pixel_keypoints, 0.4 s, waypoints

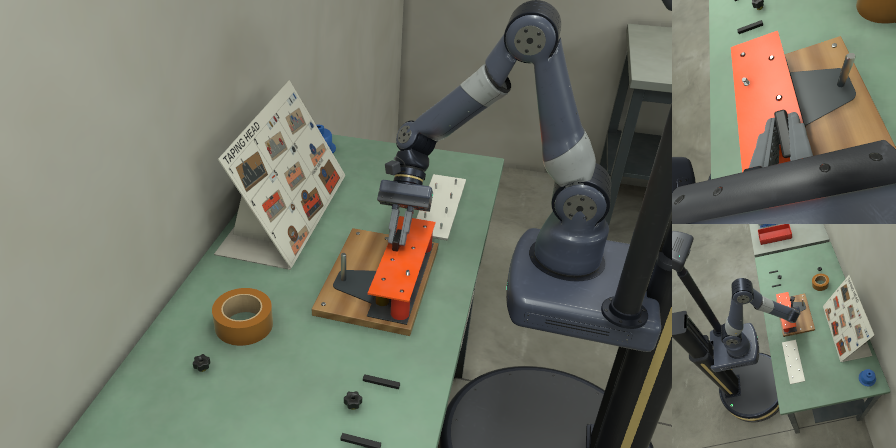R 131 33 1492, -20 97 -12, -95 -16 25, 14. Base. Camera 997, -1 -81 -58

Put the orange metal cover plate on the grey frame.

R570442500570524499548519502 B500500500
